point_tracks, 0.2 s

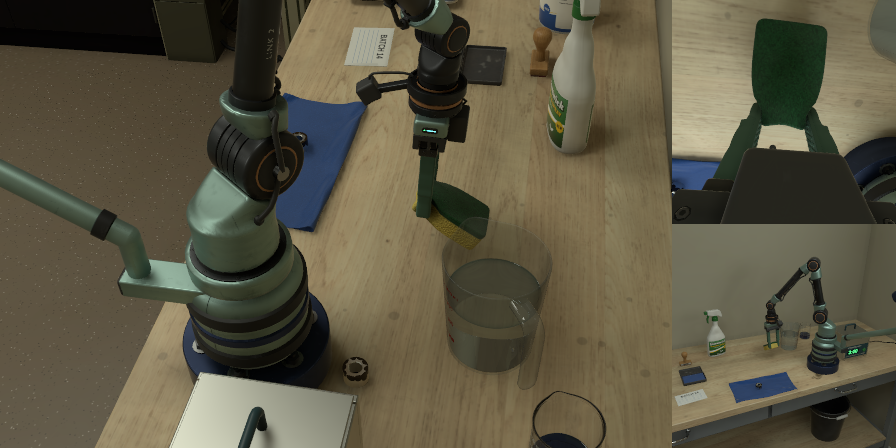R 116 -36 1098, -1 77 64, -21 63 -75, 39. Camera 825, -7 -73 -69
0: (432.9, 116.4, 1.021)
1: (428.3, 181.7, 1.120)
2: (422.2, 209.4, 1.076)

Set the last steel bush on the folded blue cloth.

0: (428.7, 118.6, 1.018)
1: (421.3, 189.1, 1.111)
2: (409.6, 212.2, 1.067)
